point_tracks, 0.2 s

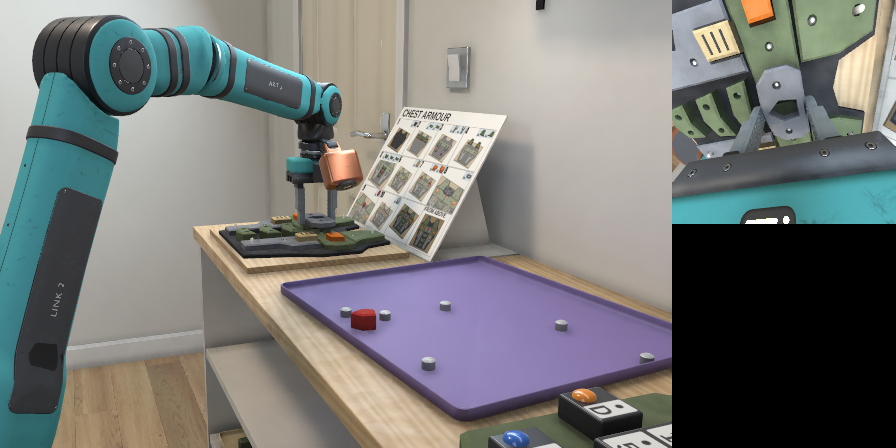R -39 -14 1399, 0 98 21, 94 -7 35, 53. Base. Camera 333, 0 -98 -21
0: (315.2, 156.5, 1.374)
1: (298.1, 217.2, 1.387)
2: (332.4, 214.7, 1.412)
base: (0.000, 0.000, 0.000)

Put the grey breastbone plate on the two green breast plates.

0: (315.6, 159.8, 1.376)
1: (301.1, 220.2, 1.390)
2: (330.2, 218.1, 1.412)
